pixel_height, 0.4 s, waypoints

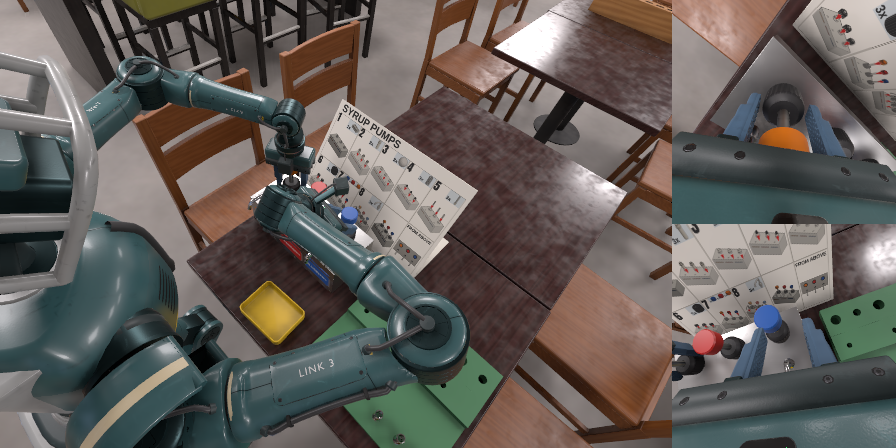R 61 609 431, 57 71 41, 58 0 -81, 44. L -62 710 616, 0 100 0, 96 0 -27, 55. Base. Camera 850, 6 82 57, 100 -7 0

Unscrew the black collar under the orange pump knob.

R342219242 L291182141500602500500 B500500500
